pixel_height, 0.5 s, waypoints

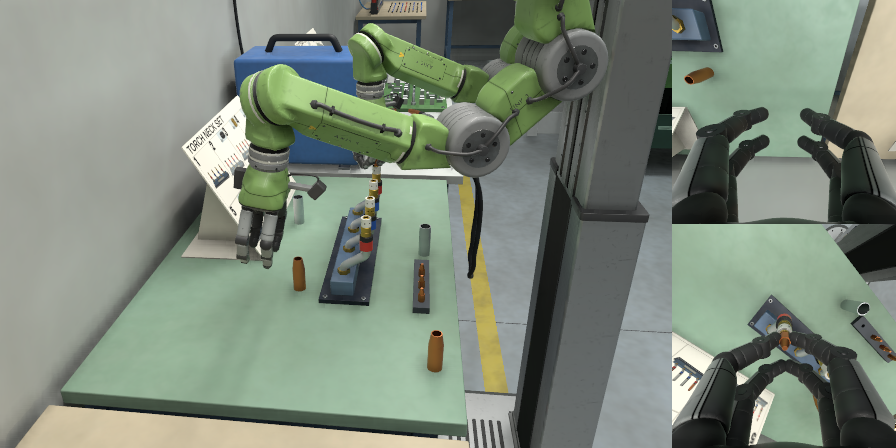R 65 469 1239, 0 100 0, 58 0 -82, 5, tips 19 -9 146, 18 12 146, -18 6 146, -18 -3 146. L -134 453 809, -16 99 3, -14 0 -99, 34, tips 18 25 147, 18 -25 146, -18 -25 146, -18 25 146. Base. Camera 652, -1 45 89, 100 3 0

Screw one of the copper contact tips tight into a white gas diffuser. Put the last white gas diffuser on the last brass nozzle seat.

R368158184500559500495t500520489i500471483m500471481r500530480 L259249199500500500500t500500500i500500500m500501500r500499500 B500500500
